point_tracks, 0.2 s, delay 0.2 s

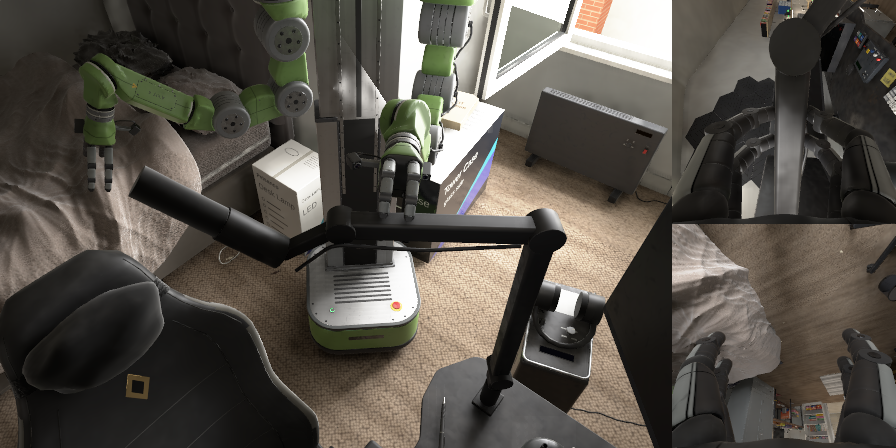R -602 -139 1238, -32 76 56, 41 65 -64, 126, tips 18 -74 147, 18 74 147, -18 74 147, -18 -74 147. L 87 -5 719, -16 71 -68, -1 69 72, 27, tips 19 28 147, 18 -15 144, -18 -15 144, -18 28 147. Camera 1879, -4 -69 -72
0: (98.5, 126.1, 1.171)
1: (93.3, 151.6, 1.285)
2: (98.8, 185.0, 1.191)
3: (0.018, -0.074, 0.147)
4: (0.018, 0.074, 0.147)
5: (-0.018, 0.074, 0.147)
6: (-0.018, -0.074, 0.147)
10: (399.7, 167.1, 0.801)
11: (392.8, 230.3, 0.736)
12: (396.1, 207.8, 0.702)
13: (0.019, 0.028, 0.147)
14: (0.018, -0.015, 0.144)
15: (-0.018, -0.015, 0.144)
16: (-0.018, 0.028, 0.147)

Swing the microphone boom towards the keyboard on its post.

0: (98.6, 125.5, 1.172)
1: (93.4, 151.1, 1.286)
2: (98.9, 184.3, 1.192)
10: (396.6, 169.5, 0.796)
11: (392.8, 229.9, 0.725)
12: (394.9, 214.3, 0.701)
13: (0.018, -0.001, 0.136)
14: (0.018, 0.012, 0.130)
15: (-0.018, 0.012, 0.130)
16: (-0.018, -0.013, 0.128)
